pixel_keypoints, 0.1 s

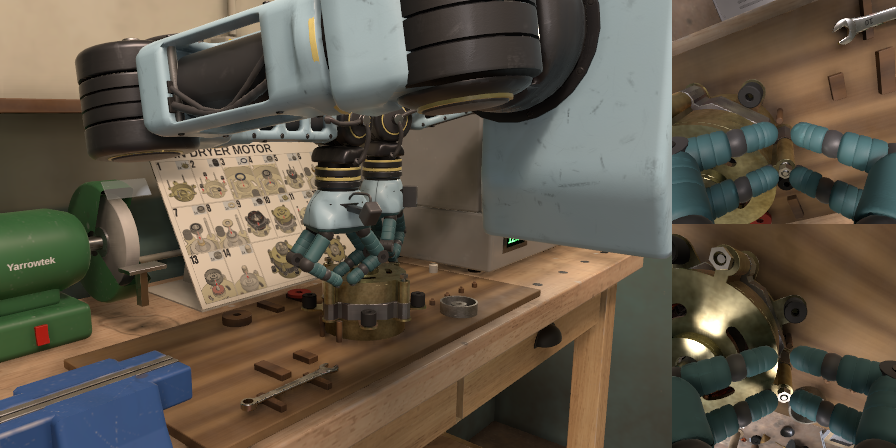R 70 62 922, 1 98 19, 28 -18 94, 7, tips 19 -12 109, 19 12 109, -19 12 109, -19 -12 109. L 2 85 797, 0 98 18, -88 8 -47, 8, tips 18 12 109, 19 -12 109, -19 -12 109, -19 12 109. Base. Camera 318, 0 -98 -18

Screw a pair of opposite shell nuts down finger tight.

R545443500542563497546555502t500500500i500500500m500500500r500499500 L501461500491596500510592500i500500500m500500500r500500500 B500500500
